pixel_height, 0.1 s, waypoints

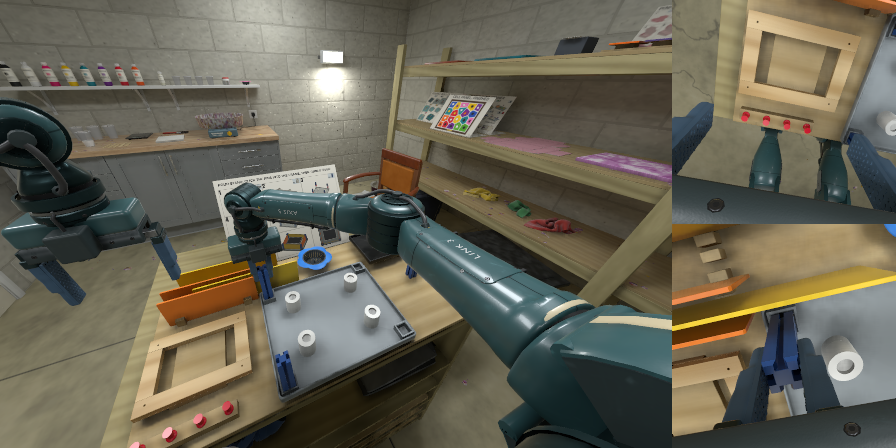R -187 418 413, 0 100 0, 91 0 40, 24. L -311 253 233, 0 100 0, 92 0 39, 110. Base. Head -23 33. Camera 536, 0 54 84, 100 0 0

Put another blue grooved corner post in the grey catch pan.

R263277104500500500486 L126281282 B500500500
